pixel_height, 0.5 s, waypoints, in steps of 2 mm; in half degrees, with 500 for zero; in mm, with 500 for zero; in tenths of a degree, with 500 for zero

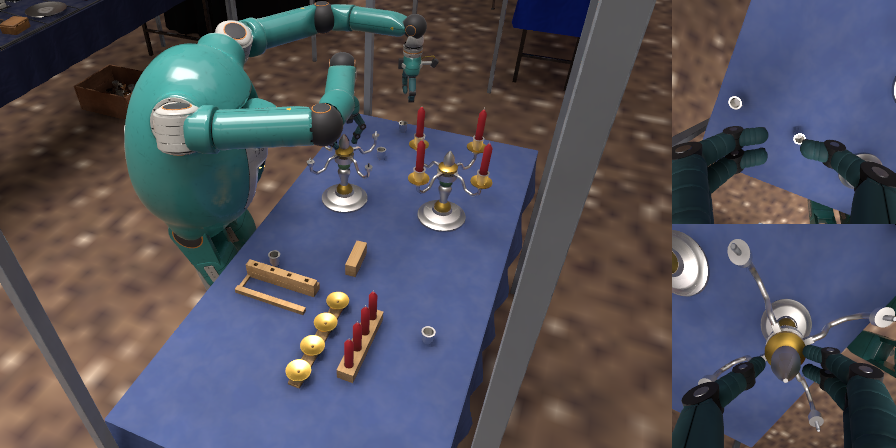R 11 909 1403, 2 100 1, -97 2 -26, 40, tips 0 -29 146, 12 28 146, -12 28 146. L 226 917 1670, 0 100 0, 1 0 -100, 30, tips 0 24 129, 12 -23 130, -12 -23 130. Base. Camera 1883, -1 66 75, 100 2 0

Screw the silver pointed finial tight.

R343140487498375498500t500500500i500501500m500500500 L408096483500500500499t500500500i500500500m500500500 B500500500
